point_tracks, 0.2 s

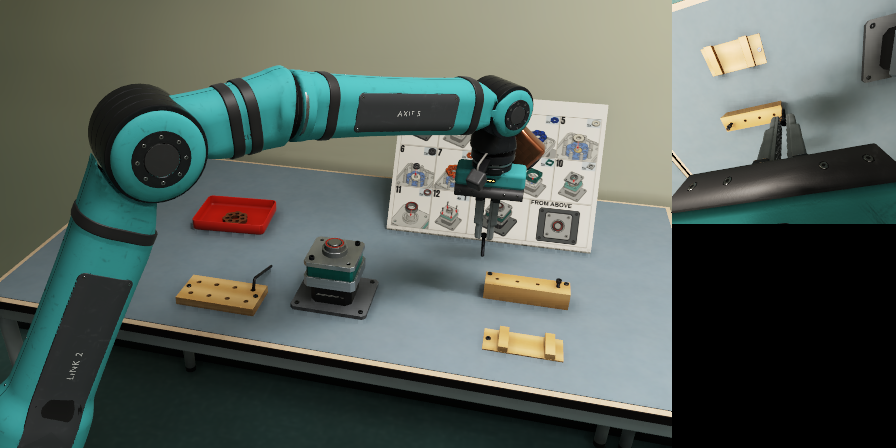R 256 11 1192, 1 87 49, -97 -12 23, 9. Camera 749, -1 -87 -49
0: (490.6, 166.0, 1.134)
1: (491.9, 230.6, 1.189)
2: (475.1, 228.6, 1.195)

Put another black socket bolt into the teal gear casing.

0: (451.2, 165.2, 1.124)
1: (451.6, 230.1, 1.181)
2: (439.8, 228.6, 1.185)
